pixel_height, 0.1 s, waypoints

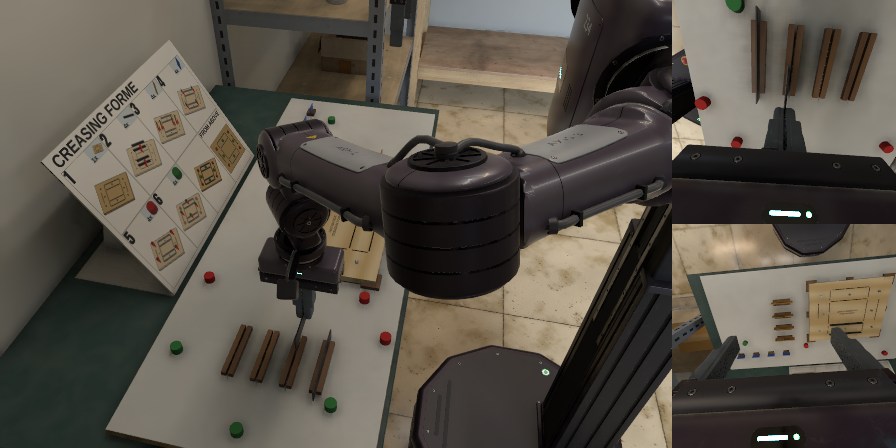R 113 395 944, 0 100 0, -22 0 -98, 110. L -50 652 518, 0 100 0, -98 0 22, 1. Base. Camera 733, 0 68 73, 100 0 0

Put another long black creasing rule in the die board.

R400024338500500500500 L309297081500500500499 B500500500
